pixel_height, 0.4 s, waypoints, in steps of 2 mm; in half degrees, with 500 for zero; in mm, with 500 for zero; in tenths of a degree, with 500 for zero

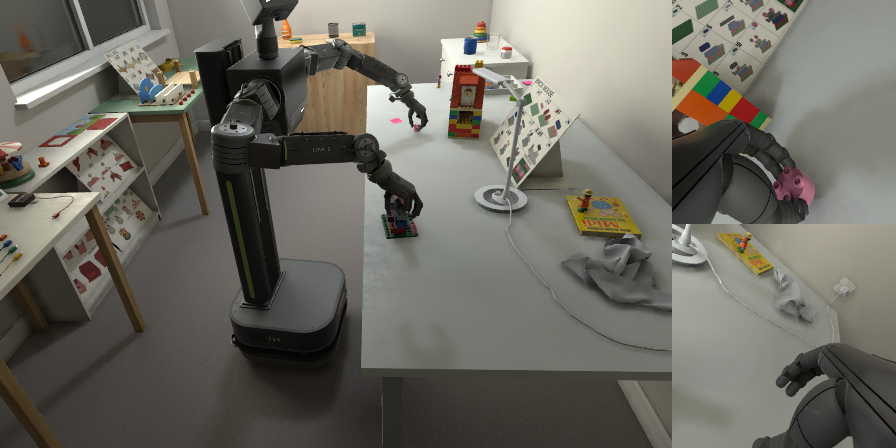R 130 615 976, 0 100 0, 97 0 -23, 48, tips 13 9 105, 20 70 105, 6 70 105, -8 34 56, -18 33 50. L 310 752 1897, 0 100 1, -85 0 53, 26, tips 13 -21 104, 20 -60 105, 5 -60 105, -8 -34 49, -18 -34 44. Base. Camera 1527, -3 55 84, 100 6 0

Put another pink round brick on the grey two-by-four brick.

R400211456t500500500i500500500m500500500r500500500l500500500 L416118404500500500485t501488497i499505499m500505499r500499499l500500499 B500500500
